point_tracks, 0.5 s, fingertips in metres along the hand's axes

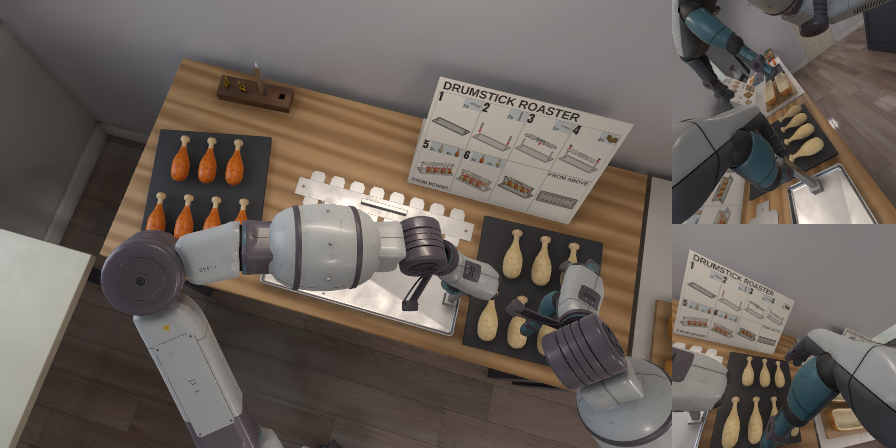R 396 138 921, 0 28 96, 64 -73 21, 119, tips 21 -13 152, 30 130 154, 6 130 155. L 269 137 1041, 8 26 96, -98 -17 12, 1, tips 22 -43 153, 24 -72 155, 9 -56 78. Base. Camera 1216, 0 -28 -96
0: (579.5, 287.8, 0.806)
1: (527.7, 327.0, 0.906)
2: (569.1, 269.5, 0.936)
3 thumb: (0.021, -0.013, 0.152)
4 index: (0.030, 0.130, 0.154)
5 middle: (0.006, 0.130, 0.155)
10: (474.5, 279.9, 0.925)
11: (458.4, 287.7, 1.042)
12: (468.3, 289.6, 1.039)
13 thumb: (0.022, -0.043, 0.153)
14 index: (0.024, -0.072, 0.155)
15 middle: (0.009, -0.056, 0.078)
base: (0.000, 0.000, 0.000)

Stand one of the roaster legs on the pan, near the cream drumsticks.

0: (579.4, 287.8, 0.806)
1: (527.6, 327.0, 0.906)
2: (569.1, 269.5, 0.936)
10: (473.9, 280.4, 0.931)
11: (458.1, 288.1, 1.047)
12: (467.7, 289.9, 1.045)
13 thumb: (0.024, -0.055, 0.150)
14 index: (0.026, -0.060, 0.151)
